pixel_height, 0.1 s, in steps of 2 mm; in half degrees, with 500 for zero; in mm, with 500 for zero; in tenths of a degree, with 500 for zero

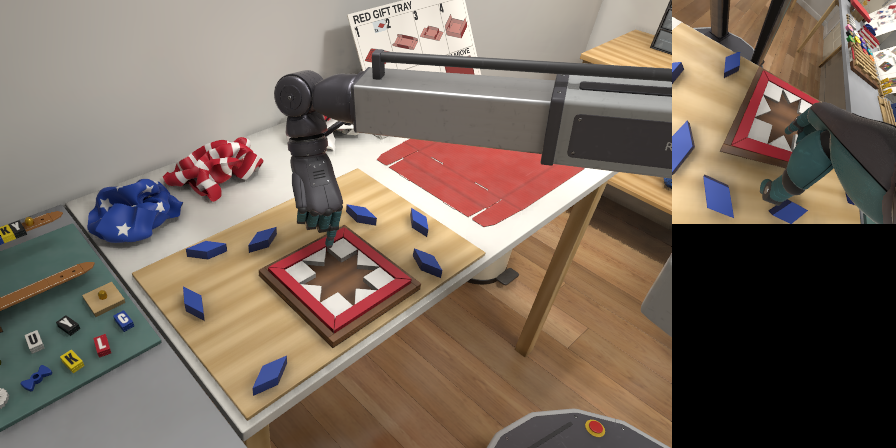R -2 610 738, -11 97 23, 39 26 -88, 48, tips 15 1 122, 15 93 122, 6 36 87, -9 31 79, -18 32 70. Base. Camera 1492, 3 64 77, 100 -4 0

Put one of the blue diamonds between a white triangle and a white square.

R318208438485539497486t500510500i500489501m500500500r500500500l500500501 B500500500
